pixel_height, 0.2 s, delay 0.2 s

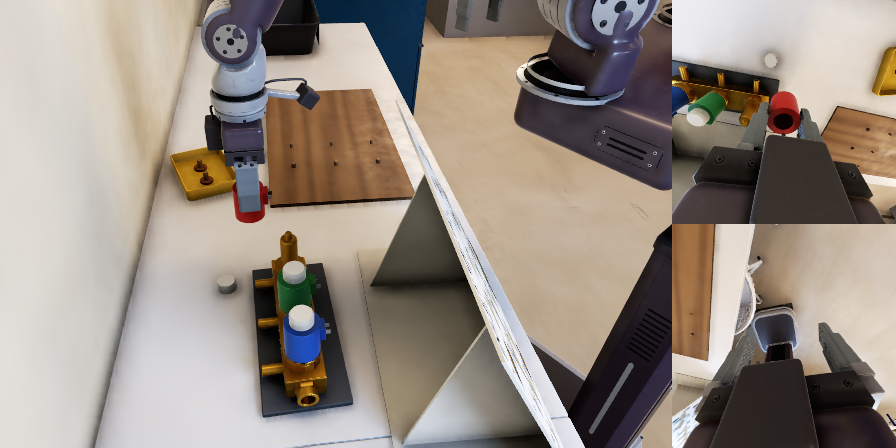R 311 355 1151, 0 100 0, 77 0 64, 94. L -114 426 600, 0 100 0, -17 0 99, 42. Base. Camera 571, 1 63 78, 100 -2 0

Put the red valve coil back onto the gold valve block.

R477018217500500500500 L281191178500500500490 B500500500
